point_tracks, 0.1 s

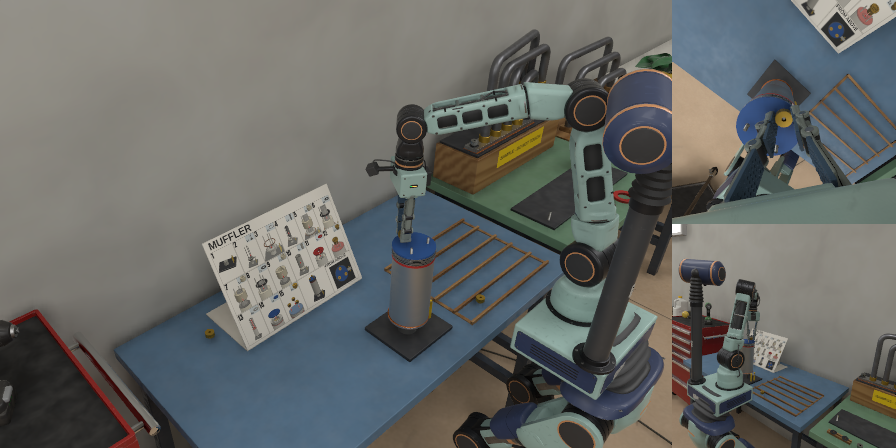R 164 15 1450, 0 82 57, -18 -56 81, 23. Base. Camera 1144, 0 -82 -57
0: (406.0, 186.7, 1.382)
1: (405.3, 234.4, 1.432)
2: (400.5, 224.2, 1.467)
base: (0.000, 0.000, 0.000)

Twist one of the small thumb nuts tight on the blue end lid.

0: (406.4, 186.1, 1.380)
1: (404.7, 232.5, 1.436)
2: (401.3, 224.8, 1.462)
